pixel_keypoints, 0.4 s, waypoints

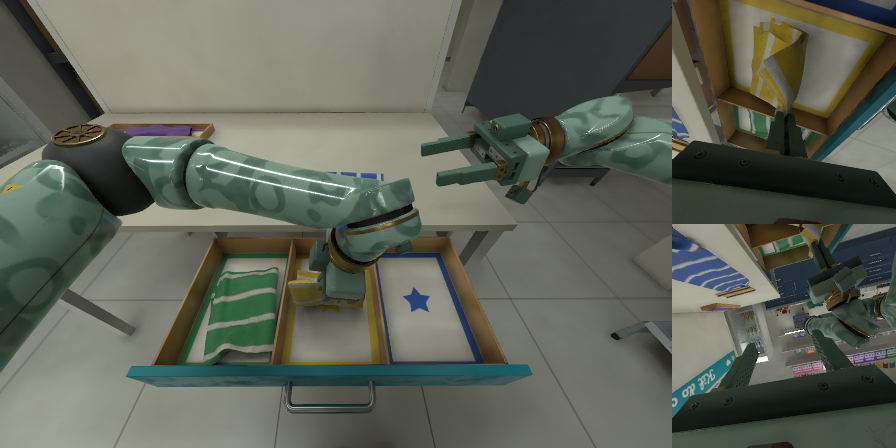R 158 -97 356, -97 16 16, 0 71 -70, 76. L -21 103 400, -31 54 78, 0 82 -57, 3. Base. Head 0 46. Camera 1191, 0 -70 -72

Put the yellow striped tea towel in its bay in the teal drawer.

R682383500 L508612540488647539488632530 B500500500
